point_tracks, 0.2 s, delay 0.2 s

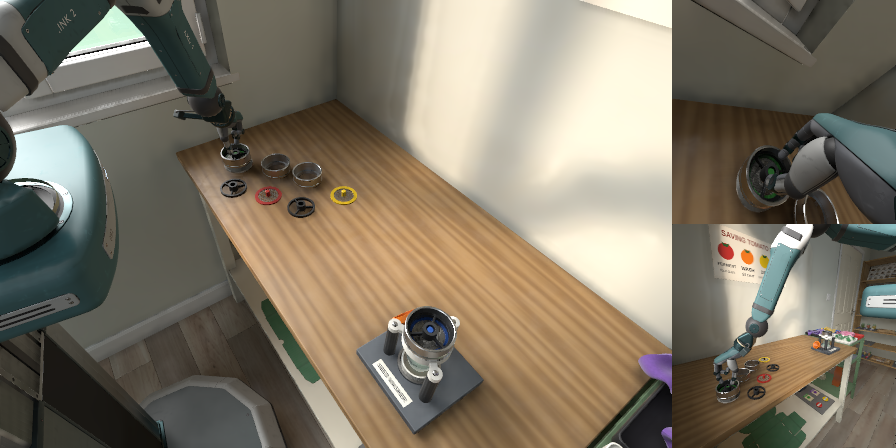R -287 -221 1104, -6 67 74, 24 -71 66, 16, tips 15 26 125, 15 68 126, 6 44 74. Camera 718, 0 -69 -72
0: (226.3, 105.7, 1.015)
1: (229.7, 147.6, 1.092)
2: (235.0, 140.3, 1.116)
3: (0.015, 0.026, 0.125)
4: (0.015, 0.068, 0.126)
5: (0.006, 0.044, 0.074)

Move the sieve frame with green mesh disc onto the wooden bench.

0: (223.4, 104.6, 1.015)
1: (229.6, 147.2, 1.090)
2: (234.0, 139.9, 1.114)
3: (0.015, 0.025, 0.125)
